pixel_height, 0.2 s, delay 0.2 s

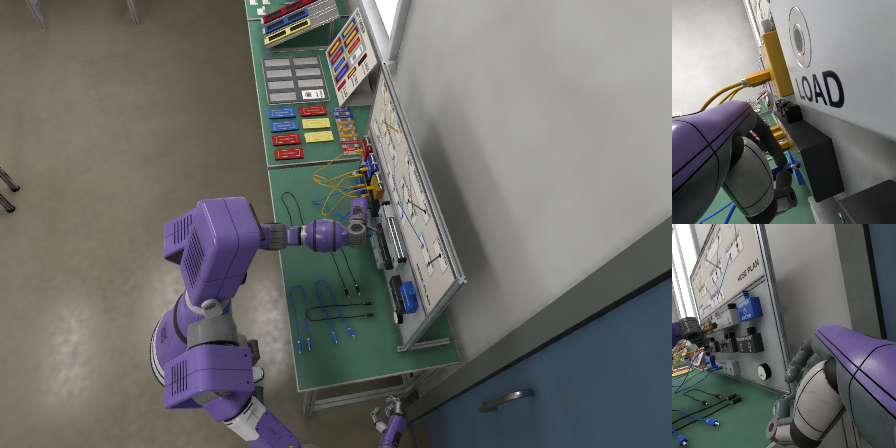R 268 1456 237, -26 50 82, 72 -47 51, 12, tips 18 28 106, 18 66 108, 6 43 74, -10 40 66. L 237 1422 947, 29 81 50, 15 48 -86, 1, tips 17 -34 107, 19 -55 109, 6 -45 63, -11 -43 56. Base. Camera 1576, 7 85 52, 100 -8 0

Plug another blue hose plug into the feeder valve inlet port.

R381401120500500500501t500500500m500500499r500500499 L366206154500500496499t505476485i504520484m500501501r500500500
